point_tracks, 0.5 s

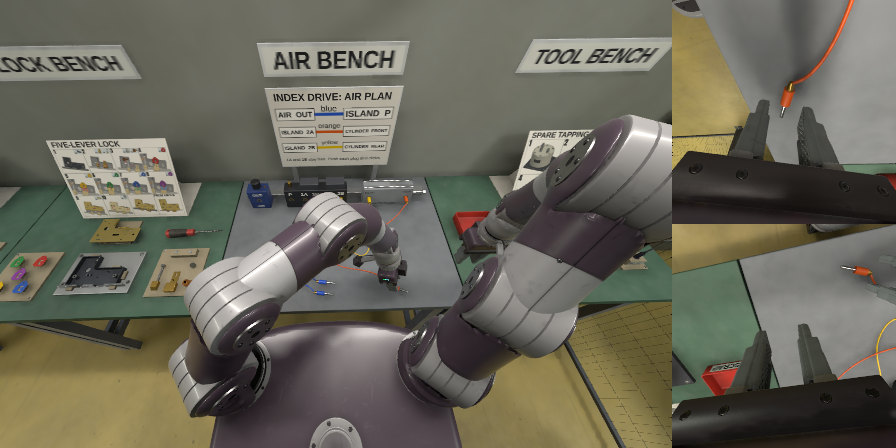R 356 91 656, 0 53 85, -100 2 -2, 31. L 185 183 761, 30 64 71, 31 -77 56, 33. Base. Camera 784, 0 -59 -81
0: (489.6, 235.0, 0.554)
1: (474.9, 256.1, 0.656)
2: (456.2, 256.6, 0.655)
10: (387.9, 261.0, 0.676)
11: (394.7, 273.4, 0.776)
12: (391.8, 288.5, 0.747)
base: (0.000, 0.000, 0.000)

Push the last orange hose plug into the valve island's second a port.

0: (492.0, 236.8, 0.547)
1: (476.9, 258.6, 0.648)
2: (458.0, 259.0, 0.647)
10: (390.2, 261.0, 0.679)
11: (397.1, 273.8, 0.778)
12: (394.0, 288.5, 0.749)
